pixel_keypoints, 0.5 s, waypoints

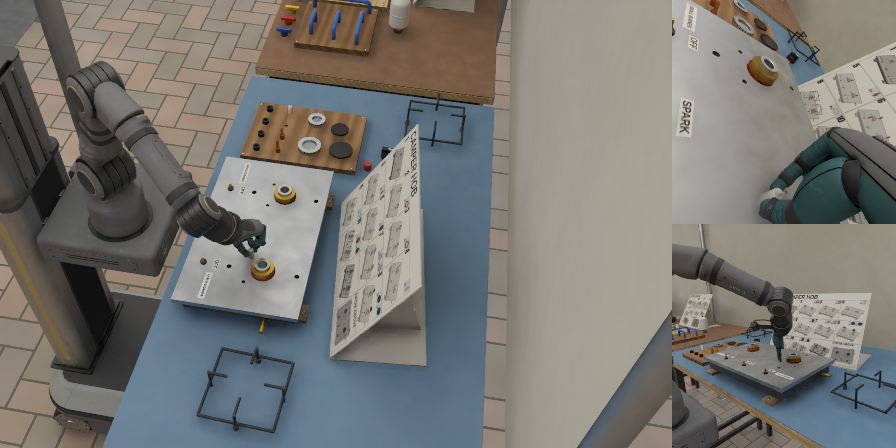R -178 55 1485, -4 65 76, 82 -42 40, 1, tips 13 29 104, 13 48 105, 5 37 56. Base. Camera 1229, 3 -65 -76

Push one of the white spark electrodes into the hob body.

R411480499411539500418535498t501512496i502490496m500500498 B500500500
